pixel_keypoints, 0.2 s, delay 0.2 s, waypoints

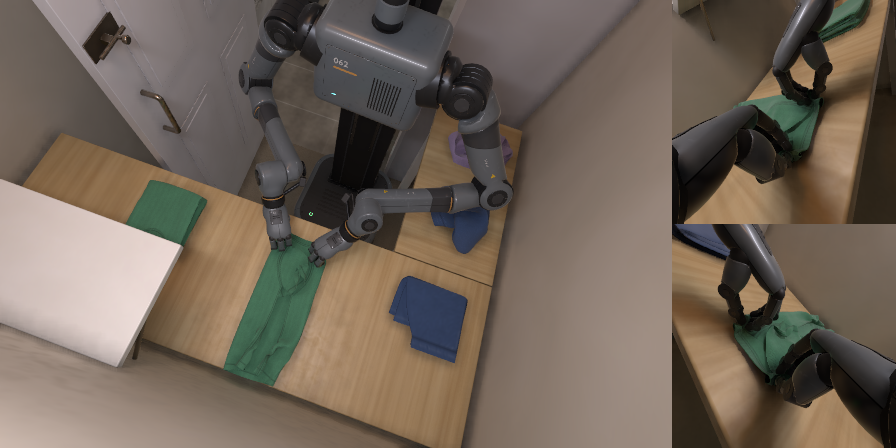R -157 44 1105, -6 44 90, 16 89 -42, 1, tips 18 42 120, 25 59 123, 6 61 123, -14 60 121. L -45 85 1101, -18 39 91, 84 -42 35, 1, tips 18 -43 119, 25 -59 123, 6 -62 123, -14 -61 121. Base. Camera 1887, 8 -33 -94

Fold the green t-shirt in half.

R445496499448518497449524501t501507498i499493498m500495500r500497500 L489522498484540497481542500t501494498i500505499m500505499r500504500 B500500500
